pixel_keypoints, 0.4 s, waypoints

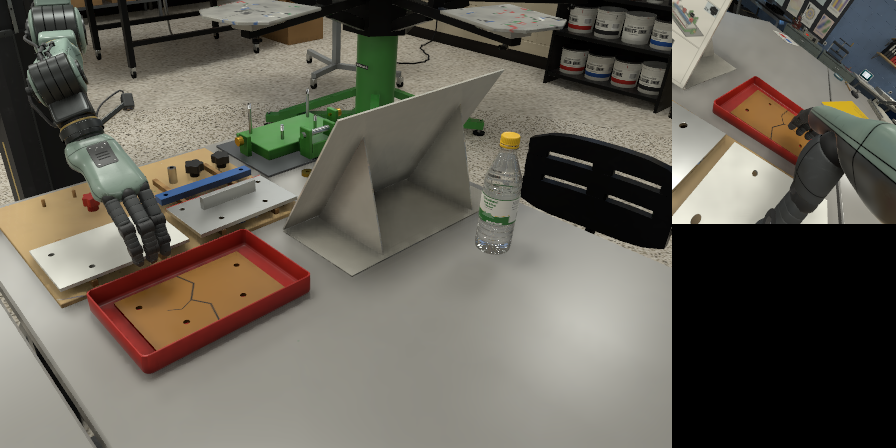R -327 13 988, 3 84 54, 66 39 -64, 115, tips 19 -27 139, 28 140 140, 5 140 140, -16 141 136. Base. Camera 1502, 1 -86 -51

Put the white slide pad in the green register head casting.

R259392518258470513293514513t500497498i500502499m500502499r500502499 B500500500
